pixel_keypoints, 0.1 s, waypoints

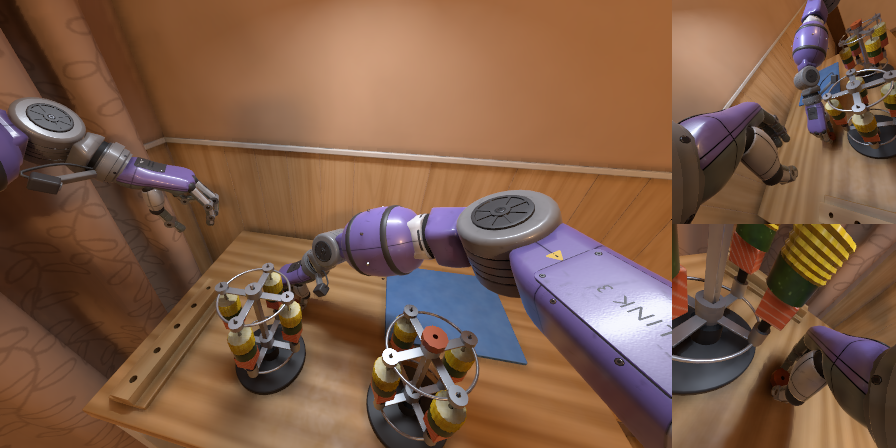R -106 198 610, 0 82 57, -96 -16 23, 14, tips 15 26 124, 15 67 125, 7 43 68, -10 40 59. L -276 -4 478, 10 74 67, -92 32 -22, 39, tips 15 -20 124, 24 -74 125, 7 -74 125, -10 -40 66. Base. Camera 530, 0 -82 -57

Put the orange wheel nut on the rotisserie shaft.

R451562495460615498452612493t501512497i502489497m500500496r500501498 L323413500345502501373489498t500500500i500501500m500500500r500500500 B500500500
